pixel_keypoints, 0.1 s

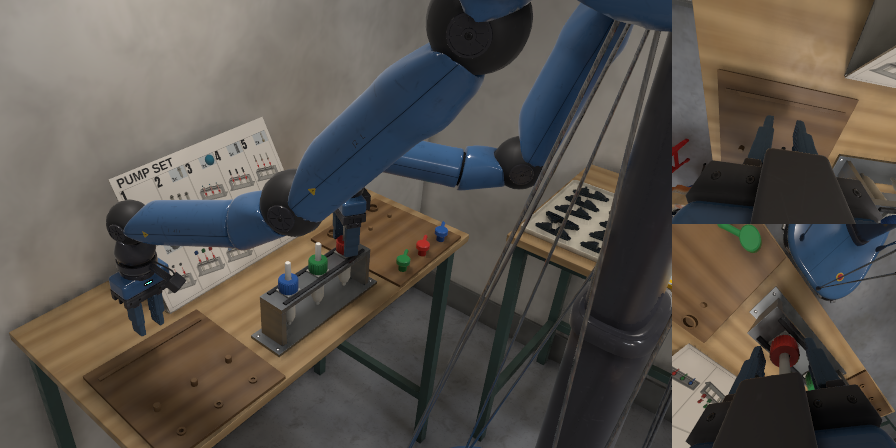R 20 37 1351, -2 84 55, 33 52 -79, 58. L -349 182 1197, -2 83 55, 66 -41 64, 30. Base. Camera 1710, 2 -83 -55

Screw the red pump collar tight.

R510451500499511498518539501 L303568500324635500301655500 B500500500
